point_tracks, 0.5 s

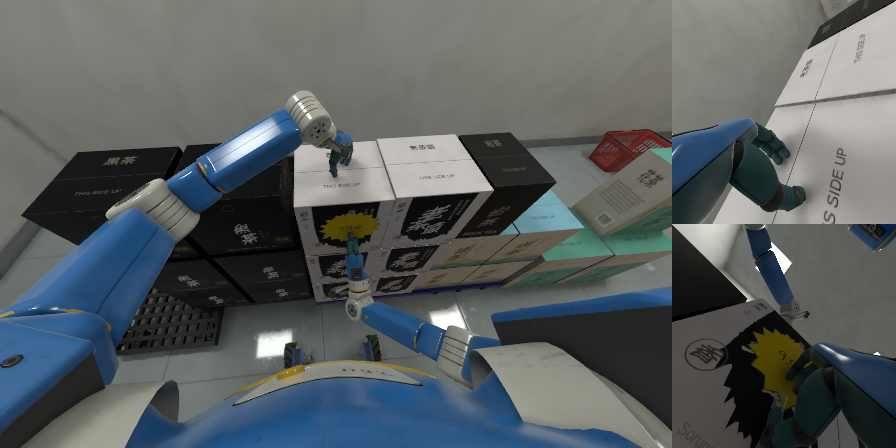R 42 43 729, -10 -82 57, 0 -57 -82, 28, tips 16 16 107, 16 75 107, 6 44 75. L 12 -163 643, 0 57 82, -49 71 -50, 44, tips 15 -18 124, 21 -76 125, 4 -76 125. Base. Head -5 55. Camera 1348, 0 -58 -82
0: (353.2, 270.9, 0.661)
1: (347.6, 240.0, 0.749)
2: (348.3, 232.3, 0.709)
3: (0.016, 0.016, 0.107)
4: (0.016, 0.075, 0.107)
5: (0.006, 0.044, 0.075)
10: (339.7, 127.6, 0.545)
11: (333.6, 172.9, 0.627)
12: (344.3, 159.9, 0.659)
13: (0.015, -0.018, 0.124)
14: (0.021, -0.076, 0.125)
15: (0.004, -0.076, 0.125)
base: (0.000, 0.000, 0.000)
head: (-0.085, 0.958)

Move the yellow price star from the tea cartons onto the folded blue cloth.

0: (353.6, 266.9, 0.652)
1: (347.9, 236.2, 0.740)
2: (348.6, 228.0, 0.700)
3: (0.017, 0.016, 0.107)
4: (0.016, 0.078, 0.109)
10: (339.3, 132.9, 0.556)
11: (333.0, 177.1, 0.637)
12: (344.1, 163.4, 0.671)
13: (0.016, -0.015, 0.125)
14: (0.020, -0.076, 0.126)
15: (0.004, -0.077, 0.125)
head: (-0.082, 0.957)
